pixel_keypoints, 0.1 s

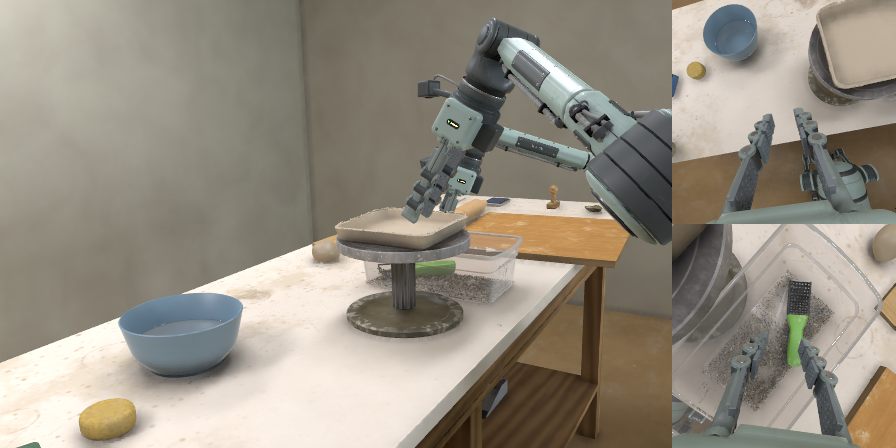R 222 24 1327, -31 91 28, 11 -26 96, 46. L 123 -27 867, -37 80 46, 57 -20 80, 32. Camera 427, -5 -98 -21

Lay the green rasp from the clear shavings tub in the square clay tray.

R609432512594515513590501512 L622362500
